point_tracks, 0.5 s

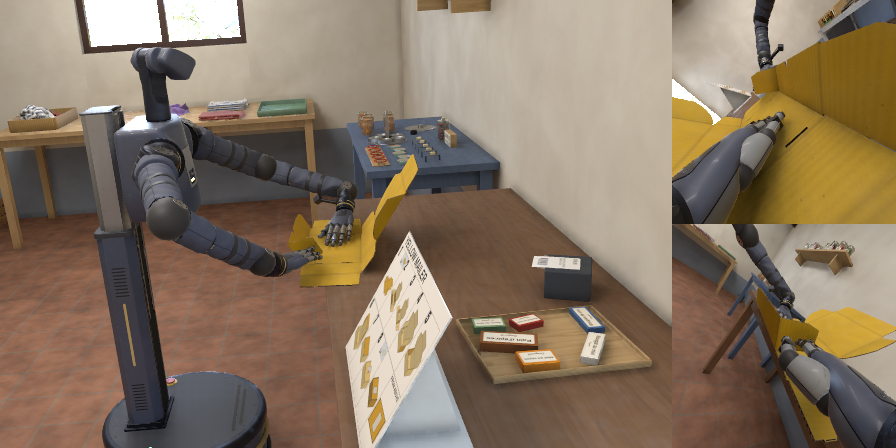R -113 166 1942, 25 73 63, 39 -68 63, 43, tips 59 94 70, 27 144 97, 5 161 92, -18 145 97, -40 123 85. L 3 84 2274, 0 100 0, 22 0 98, 29, tips 56 -104 74, 27 -142 98, 4 -153 102, -17 -144 99, -40 -123 85. Base. Camera 1517, -6 -95 -31
0: (282.2, 251.8, 1.866)
1: (290.1, 290.1, 1.923)
2: (299.6, 273.7, 1.962)
3: (0.059, 0.094, 0.070)
4: (0.027, 0.144, 0.097)
5: (0.005, 0.161, 0.092)
6: (-0.018, 0.145, 0.097)
7: (-0.040, 0.123, 0.085)
10: (335.8, 212.0, 2.275)
11: (337.5, 248.1, 2.298)
12: (334.3, 248.6, 2.250)
13: (0.056, -0.104, 0.074)
14: (0.027, -0.142, 0.098)
15: (0.004, -0.153, 0.102)
16: (-0.017, -0.144, 0.099)
17: (-0.040, -0.123, 0.085)
base: (0.000, 0.000, 0.000)

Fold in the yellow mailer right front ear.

0: (303.1, 244.0, 1.893)
1: (308.2, 282.5, 1.948)
2: (313.0, 268.1, 1.990)
5: (-0.001, 0.149, 0.106)
10: (335.7, 214.2, 2.274)
11: (337.1, 250.1, 2.296)
12: (334.8, 250.9, 2.262)
14: (0.027, -0.143, 0.093)
15: (0.004, -0.144, 0.112)
16: (-0.017, -0.145, 0.097)
17: (-0.040, -0.124, 0.085)
